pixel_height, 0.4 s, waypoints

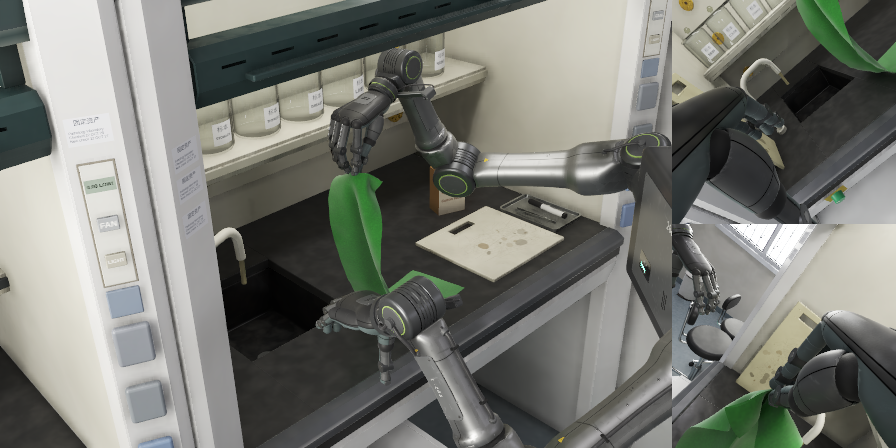R 5 674 1494, -22 94 -25, -63 -34 -70, 0, tips 18 45 150, 24 60 149, 4 59 149, -15 58 145, -33 60 130. L 7 838 1095, -14 97 20, 50 25 -83, 114, tips 18 13 147, 25 -124 148, 5 -125 149, -15 -125 145, -33 -123 122. Camera 1117, -2 47 88, 100 5 0

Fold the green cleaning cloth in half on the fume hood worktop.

R333192402499502500500t501520494i500494497m501497498l500501499 L363348279i500500500
